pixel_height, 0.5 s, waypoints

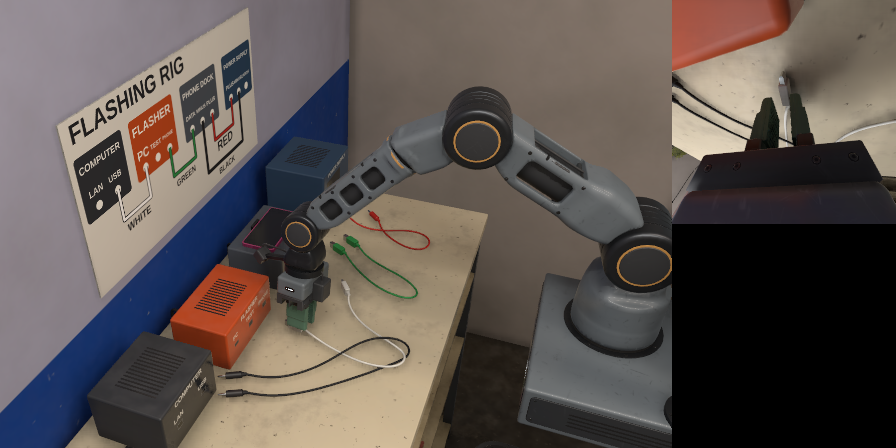R -61 836 909, -7 99 -14, 45 16 88, 17. Base. Camera 871, 0 57 82, 100 0 0

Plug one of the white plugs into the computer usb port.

R303315027467500517500 B500500500
